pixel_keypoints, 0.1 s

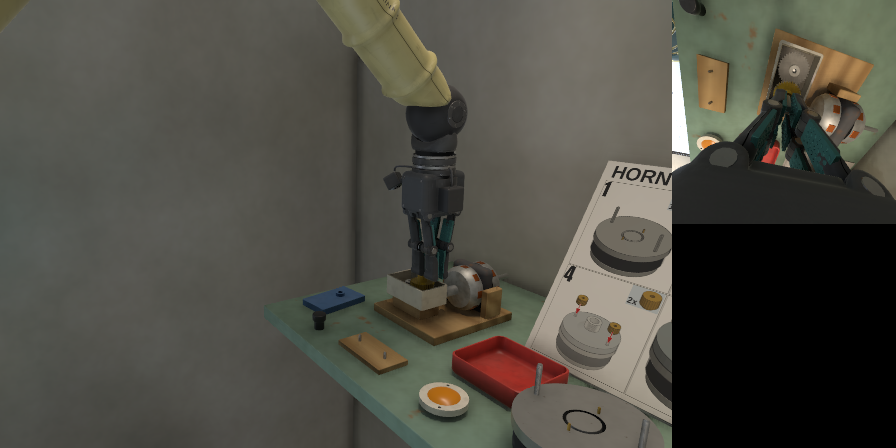R 145 64 798, 1 97 26, 85 -14 51, 6. Camera 367, 0 -97 -26

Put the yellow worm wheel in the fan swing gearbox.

R595453502587567504596564500
